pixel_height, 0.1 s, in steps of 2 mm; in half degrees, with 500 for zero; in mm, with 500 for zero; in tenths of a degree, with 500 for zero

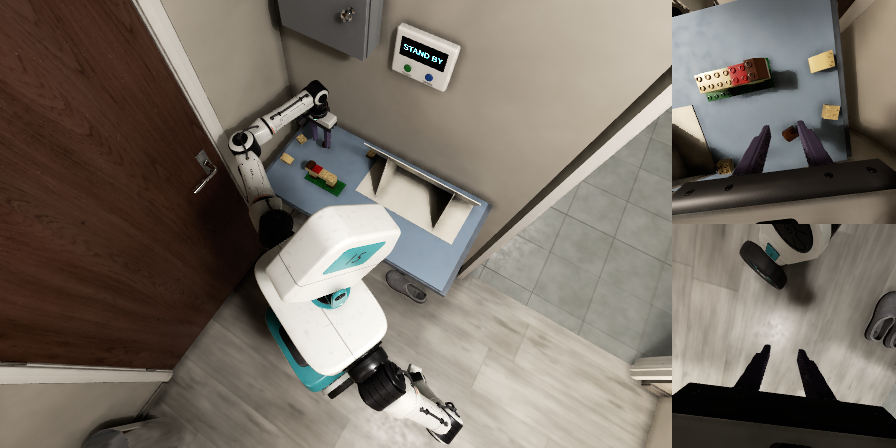R 258 1688 -13, 0 100 0, 42 0 91, 50. L -84 1172 867, 0 100 -1, -80 0 60, 50. Base. Camera 2128, -2 92 40, 100 2 0

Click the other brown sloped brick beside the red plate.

R404381220 L322138474501482500497 B500500500
